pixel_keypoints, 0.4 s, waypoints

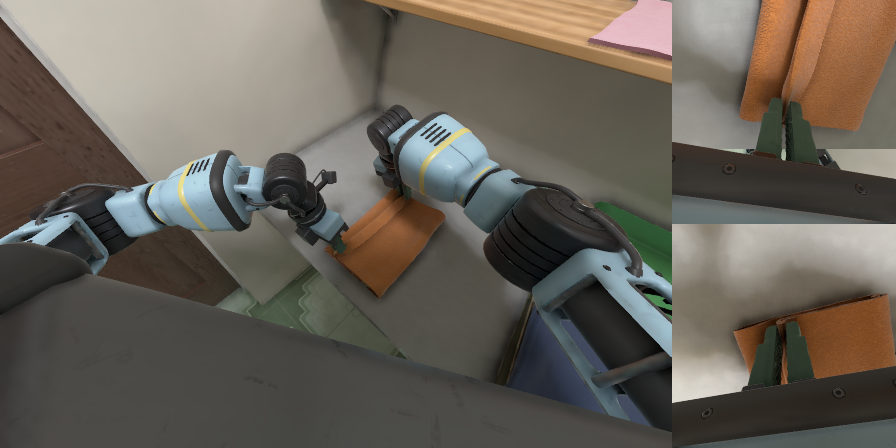R 182 -82 634, 36 48 80, 70 42 -58, 7. L 5 50 539, 42 57 70, 67 33 -66, 6. Base. Head 14 55. Camera 1308, 0 -57 -82

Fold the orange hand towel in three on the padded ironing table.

R564406487560446504576457487 L480487475510539482494523506
